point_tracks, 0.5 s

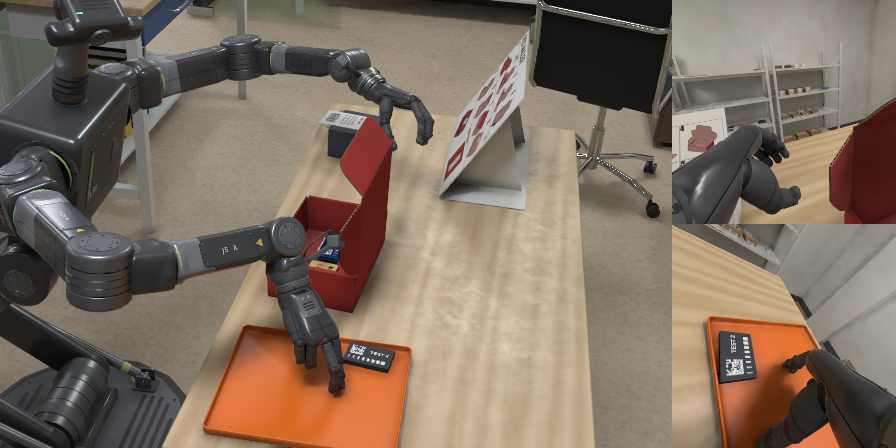R -29 236 1509, -2 86 51, 54 44 -71, 96, tips 15 -9 124, 24 102 125, 7 103 125, -9 40 66, -22 39 60. L 145 -170 1850, 14 98 -16, -91 19 38, 42, tips 15 -18 125, 21 -75 126, 4 -75 125, -13 -76 121, -27 -78 109. Base. Camera 1017, 4 -85 -53
0: (318.6, 305.8, 1.448)
1: (299.7, 345.4, 1.551)
2: (336.4, 383.8, 1.468)
3: (0.015, -0.009, 0.124)
4: (0.024, 0.102, 0.125)
5: (0.007, 0.103, 0.125)
6: (-0.009, 0.040, 0.066)
7: (-0.022, 0.039, 0.060)
10: (397.0, 84.1, 1.869)
11: (391.7, 143.4, 1.862)
12: (420.1, 136.6, 1.839)
13: (0.015, -0.018, 0.125)
14: (0.021, -0.075, 0.126)
15: (0.004, -0.075, 0.125)
16: (-0.013, -0.076, 0.121)
17: (-0.027, -0.078, 0.109)
base: (0.000, 0.000, 0.000)

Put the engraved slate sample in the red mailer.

0: (317.8, 307.0, 1.449)
1: (300.7, 348.4, 1.548)
2: (333.8, 383.0, 1.473)
3: (0.014, -0.001, 0.125)
4: (0.024, 0.099, 0.125)
5: (0.006, 0.097, 0.125)
7: (-0.021, 0.040, 0.060)
10: (396.7, 83.9, 1.869)
11: (391.5, 143.2, 1.862)
12: (419.8, 136.4, 1.839)
14: (0.021, -0.075, 0.125)
16: (-0.013, -0.075, 0.121)
17: (-0.027, -0.077, 0.109)
